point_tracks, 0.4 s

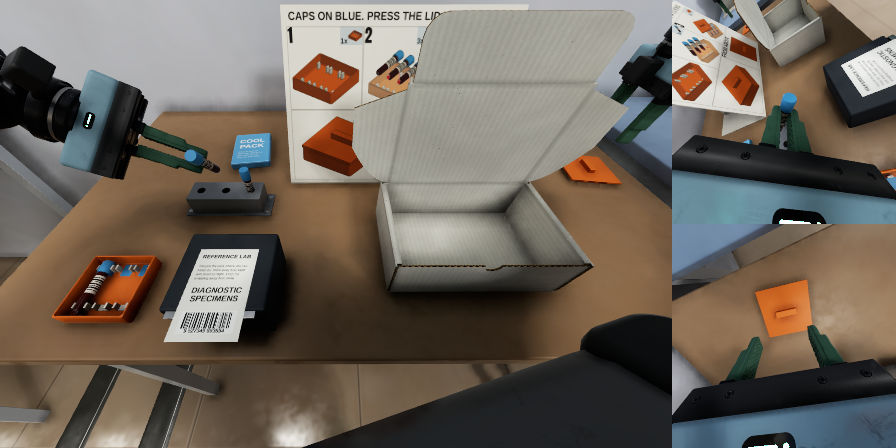R 543 -190 485, 0 64 77, -13 76 -64, 64. L -196 -90 349, 85 26 46, -29 96 -2, 10. Base. Head -15 50. Camera 1149, 0 -64 -77
0: (679.4, 53.3, 0.393)
1: (602.2, 114.7, 0.512)
2: (627.5, 136.8, 0.458)
10: (81.7, 119.6, 0.293)
11: (191.5, 169.1, 0.349)
12: (198.0, 148.4, 0.349)
base: (0.000, 0.000, 0.000)
head: (-0.264, 0.872)

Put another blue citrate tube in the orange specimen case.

0: (679.8, 53.0, 0.393)
1: (602.4, 114.5, 0.511)
2: (627.7, 136.6, 0.458)
10: (70.2, 113.6, 0.274)
11: (182.1, 176.8, 0.332)
12: (187.1, 165.7, 0.322)
head: (-0.267, 0.871)
